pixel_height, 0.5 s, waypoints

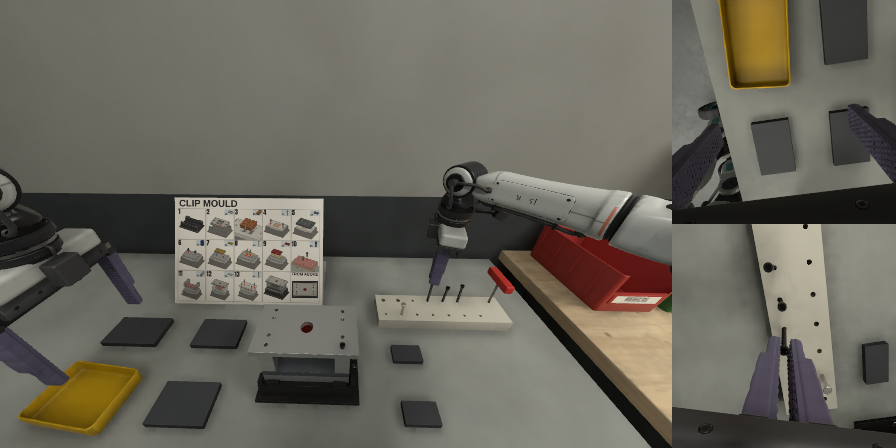R 250 408 417, 0 100 0, -32 0 -95, 9. L -397 348 229, 0 100 0, 3 0 100, 128. Base. Camera 527, 0 51 86, 100 0 0

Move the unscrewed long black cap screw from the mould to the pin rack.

R433280106500500500491 L098331179 B500500500
